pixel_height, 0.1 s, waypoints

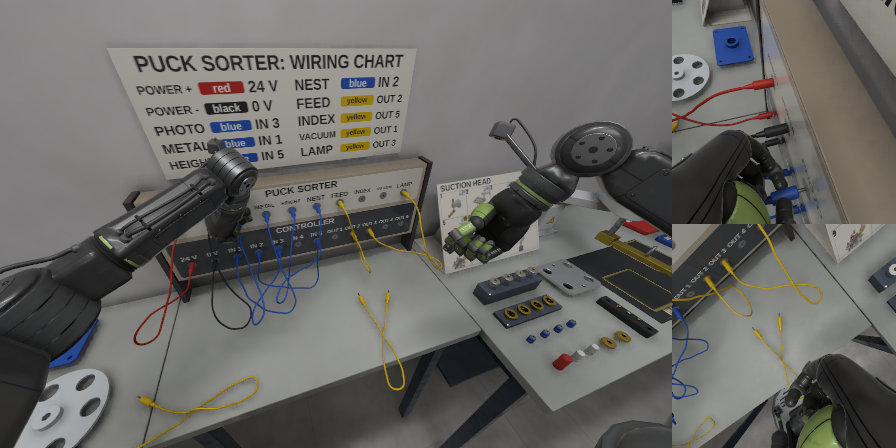R 189 279 310, -83 48 -29, 31 82 48, 13, tips 17 27 107, 17 67 108, 7 44 74, -10 40 66, -21 39 60. L -241 357 482, 17 78 60, 86 -42 30, 1, tips 16 -35 106, 19 -56 108, 7 -46 62, -10 -43 56, -22 -42 51. Base. Head -17 36. Camera 609, 0 59 81, 100 0 0

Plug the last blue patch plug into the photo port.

R443248330501500500501t500500500i500501500m500500500r500500500l500500499 L240225252500500500499t503484491i504517489m500501501r500500500l500500501 B500500500 E503500
